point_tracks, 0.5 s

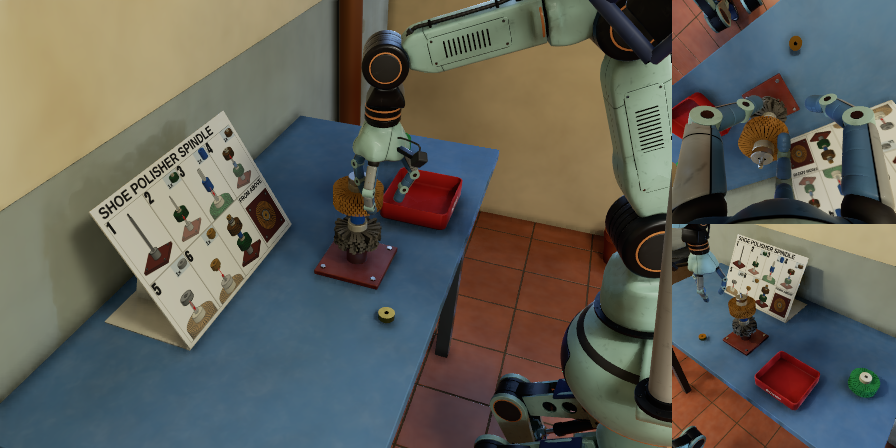R 76 -49 1079, 0 82 58, -99 8 -12, 55, tips 0 -35 146, 31 18 147, -31 18 147. Camera 815, 0 -82 -58
0: (380.7, 135.2, 1.009)
1: (398.1, 194.2, 1.083)
2: (356.8, 197.4, 1.074)
3: (0.000, -0.035, 0.146)
4: (0.031, 0.018, 0.147)
5: (-0.031, 0.018, 0.147)

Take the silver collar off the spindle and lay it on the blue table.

0: (363.1, 96.6, 1.061)
1: (379.5, 161.7, 1.115)
2: (343.4, 152.2, 1.144)
3: (0.000, -0.036, 0.146)
4: (0.031, 0.018, 0.146)
5: (-0.030, 0.018, 0.146)
